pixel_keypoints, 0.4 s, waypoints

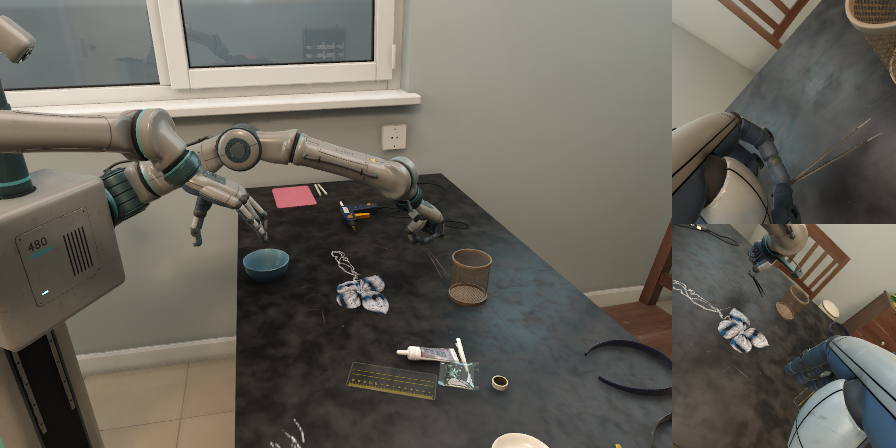R -187 21 847, 2 91 42, 98 -10 19, 93, tips 15 -10 122, 21 103 119, 4 105 123, -13 105 119, -28 101 98. L 212 50 1173, -12 81 58, -92 13 -36, 0, tips 17 -41 103, 21 -51 101, 7 -33 70, -8 -29 64, -17 -31 57. Camera 596, -2 -91 -42

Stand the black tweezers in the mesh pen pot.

R387420500 L596468482581523498589522494t501494497i500504497m500500500r500500499l500500501
